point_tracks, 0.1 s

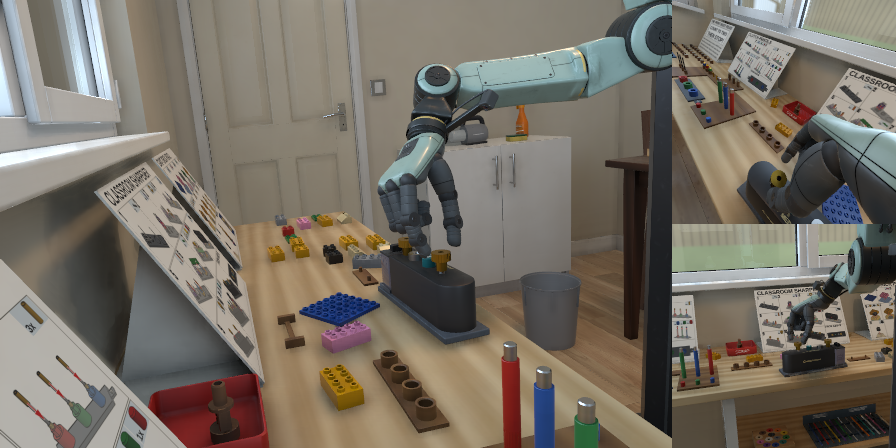R 147 23 754, 30 95 -6, -78 20 -60, 27, tips 19 24 149, 20 88 150, 8 52 89, -13 49 79. Base. Camera 325, -9 -97 -21
0: (411.3, 160.0, 0.762)
1: (447.4, 235.3, 0.768)
2: (425.9, 242.5, 0.740)
3: (0.019, 0.024, 0.149)
4: (0.020, 0.088, 0.150)
5: (0.008, 0.052, 0.089)
6: (-0.013, 0.049, 0.079)
base: (0.000, 0.000, 0.000)

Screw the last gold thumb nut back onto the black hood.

0: (411.2, 154.8, 0.761)
1: (447.5, 230.2, 0.767)
2: (425.9, 237.3, 0.739)
5: (0.007, 0.052, 0.089)
6: (-0.013, 0.048, 0.079)
